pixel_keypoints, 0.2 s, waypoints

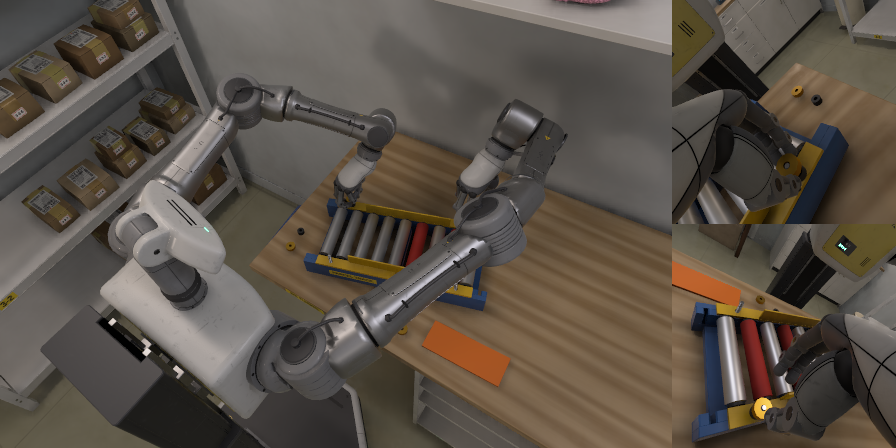R 345 -43 1155, 12 58 80, -83 51 -24, 36, tips 14 24 134, 25 77 135, 7 76 135, -11 43 71. L 43 -72 1297, 12 58 81, 76 -58 30, 19, tips 16 -33 134, 26 -68 135, 7 -67 135, -11 -46 60. Base. Camera 1103, -12 -58 -80

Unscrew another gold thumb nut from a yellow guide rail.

R643425500647463501628482499t500499500i500500500m500499500r500500499 L510417501516455501513466499t502472489i497515495m499514494r500499500 B500500500
